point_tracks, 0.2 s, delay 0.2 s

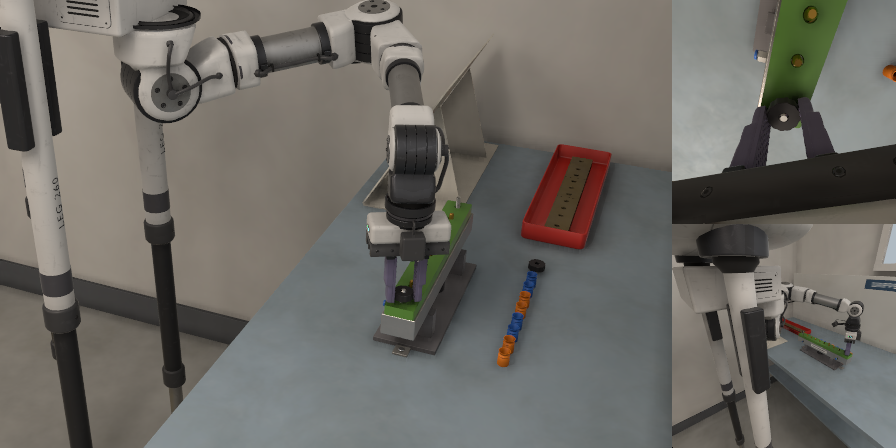R 98 98 1255, -2 88 47, 99 -3 11, 29. Base. Camera 797, 3 -88 -47
0: (408.0, 217.5, 1.199)
1: (386.2, 291.6, 1.252)
2: (419.2, 290.3, 1.258)
base: (0.000, 0.000, 0.000)

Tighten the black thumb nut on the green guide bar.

0: (407.5, 217.9, 1.200)
1: (398.0, 288.1, 1.263)
2: (408.4, 293.8, 1.251)
